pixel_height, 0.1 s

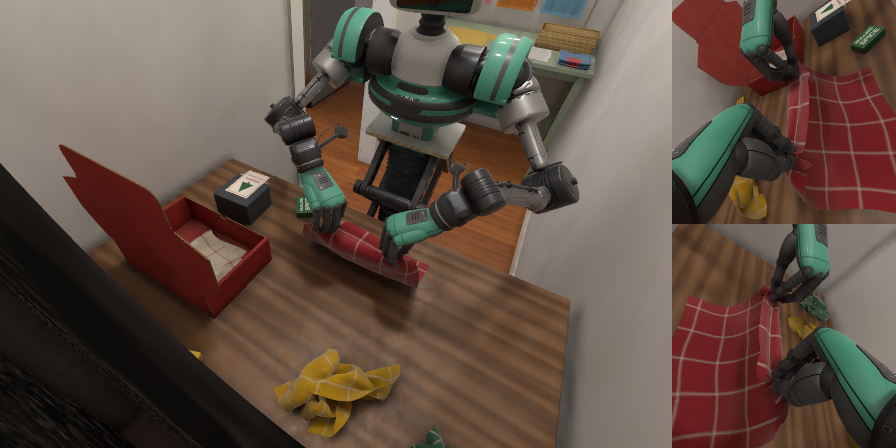R 9 537 542, 3 100 -5, 57 -5 -82, 0, tips 14 36 125, 21 49 125, 4 52 126, -12 47 121, -28 49 109. L 145 535 463, -6 100 0, 99 6 -11, 0, tips 14 -37 125, 21 -49 125, 4 -48 125, -13 -47 121, -28 -49 109. Base. Camera 694, 3 70 71, 100 -4 0

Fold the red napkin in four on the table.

R331223159500500500500t503513496i499493497m500496498r500500500l500500500 L394250160500500500501t502485495i499505498m500502499r500500500 B507500500
